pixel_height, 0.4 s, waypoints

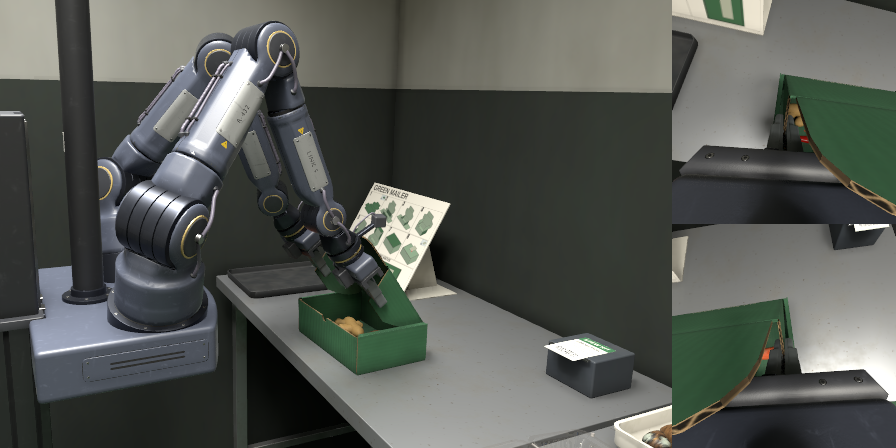R 96 411 1228, 51 81 28, 44 4 -90, 2. L -19 412 1436, 51 81 28, 52 -4 -85, 2. Base. Camera 559, 0 20 98, 100 -2 0

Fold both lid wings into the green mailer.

R372314118510496474518 L317282118516504477498 B500500500
